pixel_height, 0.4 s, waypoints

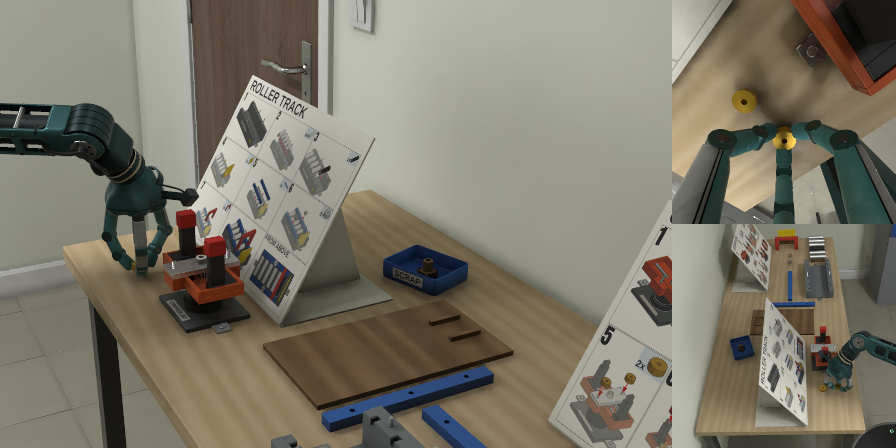R -305 621 1333, 0 100 0, -69 0 -72, 19, tips 0 -17 152, 16 9 152, -16 9 152. Base. Camera 646, 0 38 92, 100 -1 0

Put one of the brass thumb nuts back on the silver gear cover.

R140197137500496500485t500511495i485492492m516490490 B500500500
